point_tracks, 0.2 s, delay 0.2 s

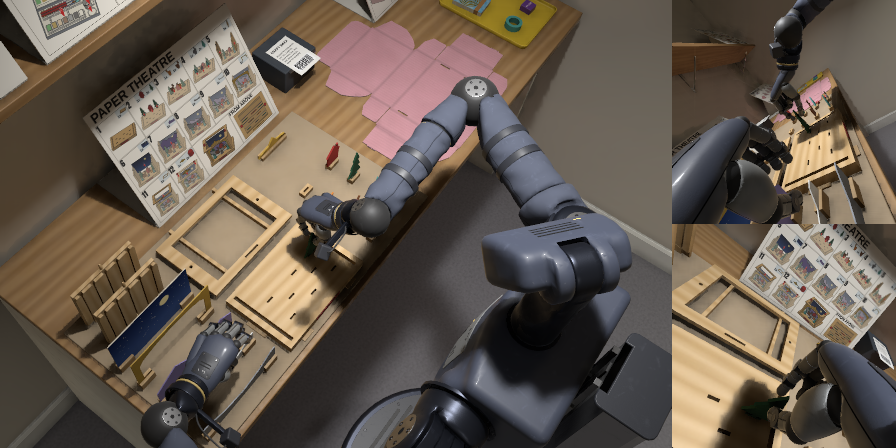R -50 24 1471, -13 48 87, -73 -64 24, 6, tips 15 32 124, 15 61 126, 6 44 72, -10 42 62, -22 40 56. L -179 232 1305, 18 3 98, -40 92 4, 31, tips 15 -24 124, 21 -70 126, 4 -70 126, -12 -71 122, -27 -72 109. Base. Camera 2194, 7 -52 -85
0: (316.7, 205.5, 1.367)
1: (315.0, 238.4, 1.468)
2: (306.0, 230.5, 1.474)
3: (0.015, 0.032, 0.124)
4: (0.015, 0.061, 0.126)
5: (0.006, 0.044, 0.072)
6: (-0.010, 0.042, 0.062)
7: (-0.022, 0.040, 0.056)
10: (214.3, 360.4, 1.187)
11: (231.5, 362.6, 1.306)
12: (242.5, 337.3, 1.304)
13: (0.015, -0.024, 0.124)
14: (0.021, -0.070, 0.126)
15: (0.004, -0.070, 0.126)
16: (-0.012, -0.071, 0.122)
17: (-0.027, -0.072, 0.109)
base: (0.000, 0.000, 0.000)

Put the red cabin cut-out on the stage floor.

0: (319.8, 190.7, 1.353)
1: (318.0, 225.1, 1.455)
2: (309.3, 217.7, 1.460)
3: (0.015, 0.033, 0.124)
5: (0.006, 0.044, 0.074)
6: (-0.010, 0.042, 0.065)
7: (-0.022, 0.040, 0.058)
10: (214.4, 360.4, 1.187)
11: (231.6, 362.7, 1.306)
12: (242.5, 337.3, 1.304)
